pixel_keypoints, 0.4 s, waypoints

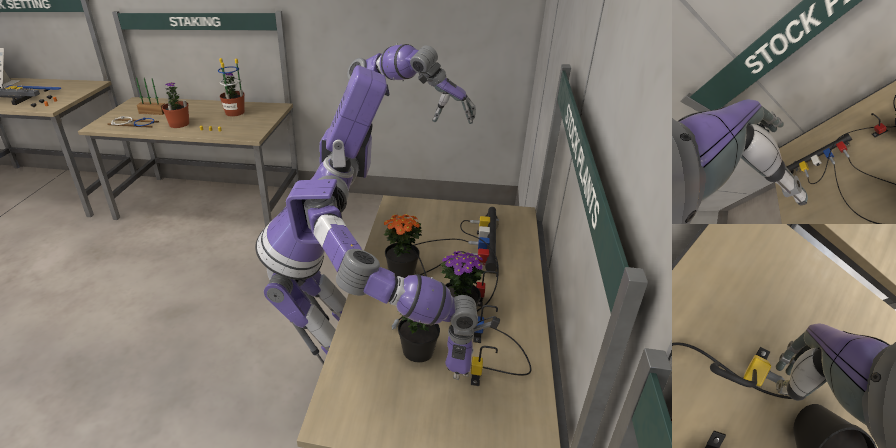R 361 391 1508, 24 33 91, -24 93 -28, 13, tips 11 33 123, 23 60 125, 3 63 125, -10 43 55. L 395 -354 1804, 5 84 54, -98 -7 20, 96, tips 15 12 123, 21 -106 124, 4 -106 125, -13 -107 122. Base. Camera 1231, -5 -84 -54

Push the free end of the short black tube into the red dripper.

R617678458619676462616702458t504493502i501507500m502505500r500497509 L617291500 B500500500
